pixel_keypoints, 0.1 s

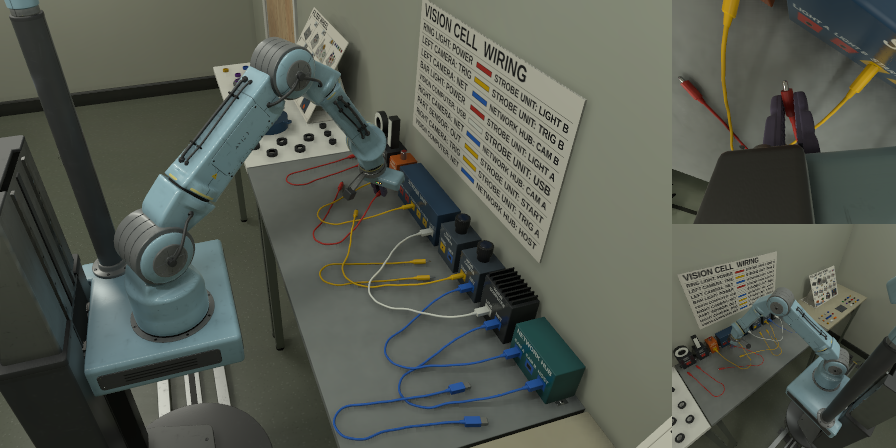R 113 -90 1445, 22 55 81, 83 32 -45, 10. Base. Camera 863, -1 -80 -61

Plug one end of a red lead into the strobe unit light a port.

R535403505541445502547449504
